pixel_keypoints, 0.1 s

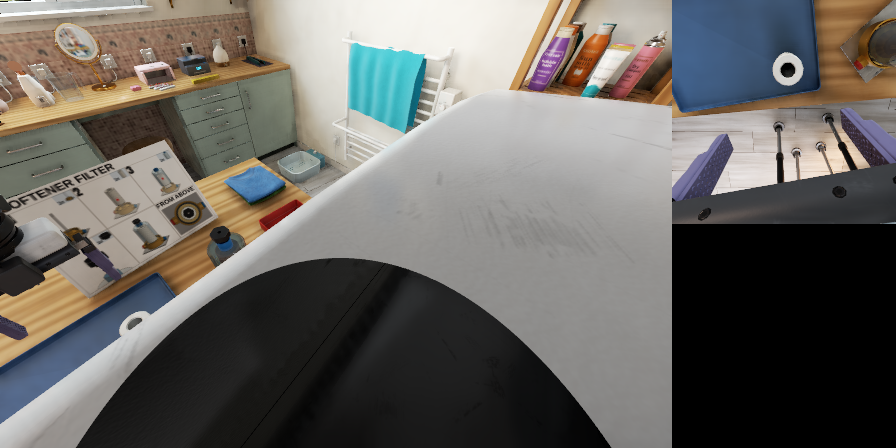R -408 114 377, 0 70 71, 62 -56 55, 110. Base. Head -52 45. Camera 650, 0 -70 -71

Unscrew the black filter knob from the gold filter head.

R155536498 B495467500
